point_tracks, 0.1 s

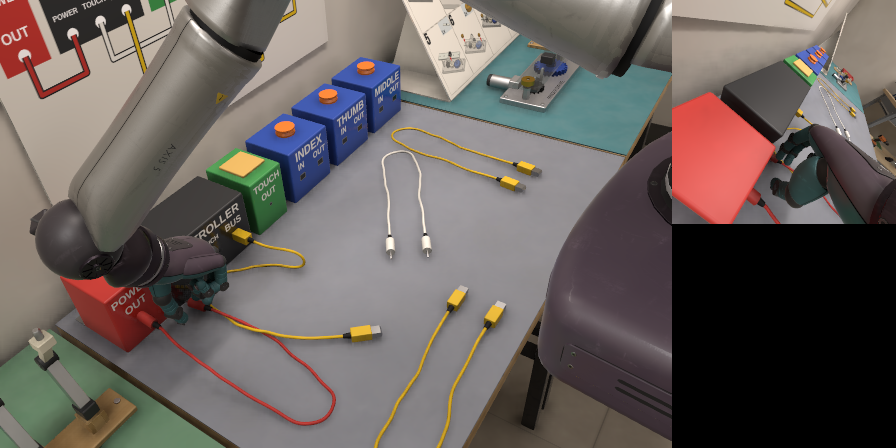R -186 103 773, 5 77 64, 47 -58 66, 25, tips 15 27 124, 24 67 125, 6 67 125, -10 40 66, -21 39 60. Base. Camera 1394, -8 -76 -64
0: (169.1, 232.2, 0.697)
1: (179.2, 315.2, 0.758)
2: (201.5, 291.7, 0.788)
3: (0.015, 0.027, 0.124)
4: (0.024, 0.067, 0.125)
5: (0.006, 0.067, 0.125)
6: (-0.010, 0.040, 0.066)
7: (-0.021, 0.039, 0.060)
base: (0.000, 0.000, 0.000)

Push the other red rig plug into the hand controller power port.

0: (176.0, 223.0, 0.713)
1: (183.8, 304.5, 0.775)
2: (206.9, 282.7, 0.804)
7: (-0.021, 0.039, 0.059)
